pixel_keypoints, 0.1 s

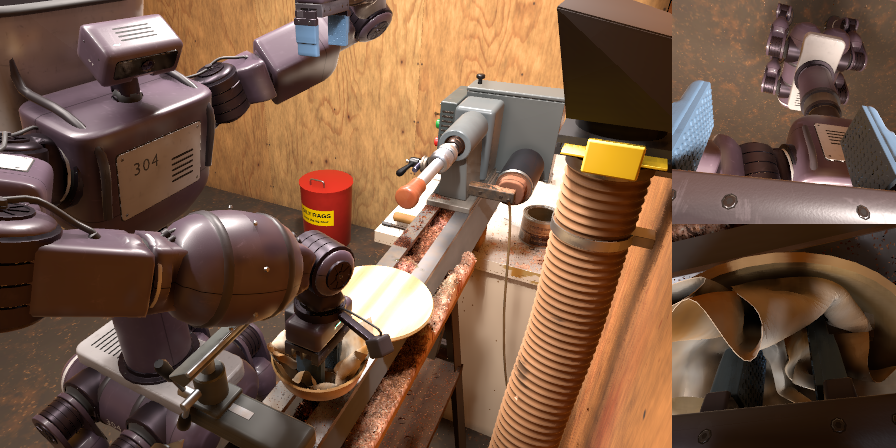R -23 205 719, -2 90 44, -49 38 -79, 32. L -21 -322 898, 2 86 51, -48 45 -75, 94. Camera 605, -2 -86 -51

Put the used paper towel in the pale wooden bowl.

R483610500493696503472732498 L485129500
